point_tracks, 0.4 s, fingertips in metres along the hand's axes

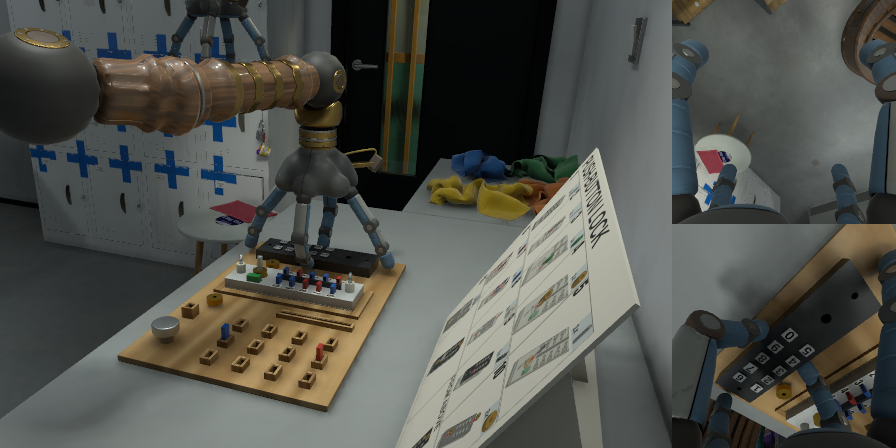R -35 46 959, -3 94 34, -32 31 -90, 53, tips 0 -36 178, 125 0 173, 0 36 178, -119 0 175. L -264 -355 1288, -3 94 34, -7 34 -94, 195, tips 0 110 179, 110 0 179, 0 -110 179, -110 0 179. Camera 402, 3 -94 -34
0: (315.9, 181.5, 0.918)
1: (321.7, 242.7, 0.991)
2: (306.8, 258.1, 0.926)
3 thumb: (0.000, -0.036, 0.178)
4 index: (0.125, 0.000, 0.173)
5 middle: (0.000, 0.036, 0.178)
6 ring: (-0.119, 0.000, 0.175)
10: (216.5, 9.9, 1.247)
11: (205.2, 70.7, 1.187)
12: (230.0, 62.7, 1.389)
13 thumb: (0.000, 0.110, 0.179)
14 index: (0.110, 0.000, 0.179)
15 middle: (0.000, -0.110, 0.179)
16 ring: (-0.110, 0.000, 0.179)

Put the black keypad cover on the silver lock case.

0: (316.3, 175.9, 0.914)
1: (320.8, 239.2, 0.981)
2: (308.7, 251.3, 0.929)
3 thumb: (0.000, -0.025, 0.174)
4 index: (0.118, 0.000, 0.176)
5 middle: (0.000, 0.019, 0.171)
6 ring: (-0.116, 0.000, 0.177)
10: (216.4, 9.9, 1.247)
11: (205.1, 70.8, 1.187)
12: (230.0, 62.7, 1.389)
